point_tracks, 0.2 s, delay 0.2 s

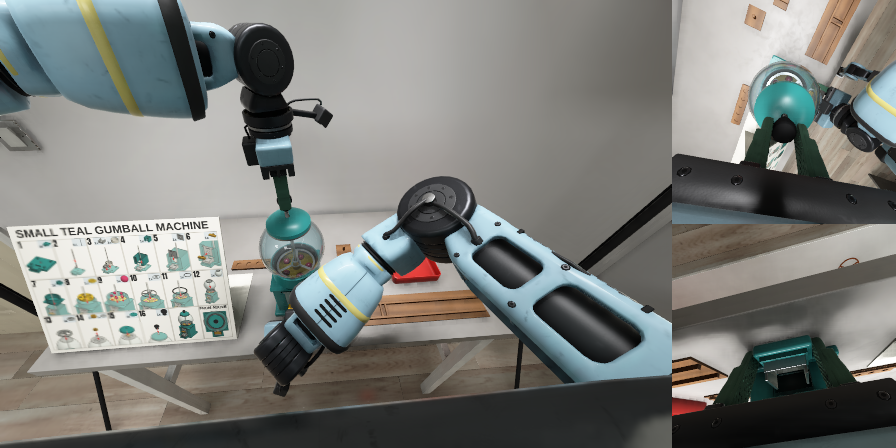R -90 247 557, -4 23 97, -100 5 -6, 64. L -97 -49 417, 0 74 67, 25 65 -72, 26. Base. Camera 575, 0 -74 -67
0: (291.7, 334.6, 0.440)
1: (315.6, 320.9, 0.560)
2: (281.7, 323.3, 0.555)
10: (270.8, 131.3, 0.336)
11: (284.1, 204.2, 0.400)
12: (282.1, 190.0, 0.433)
base: (0.000, 0.000, 0.000)

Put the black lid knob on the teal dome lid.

0: (291.6, 335.0, 0.440)
1: (313.0, 321.3, 0.559)
2: (284.0, 323.4, 0.555)
10: (270.8, 134.8, 0.339)
11: (283.8, 204.6, 0.407)
12: (282.3, 194.0, 0.432)
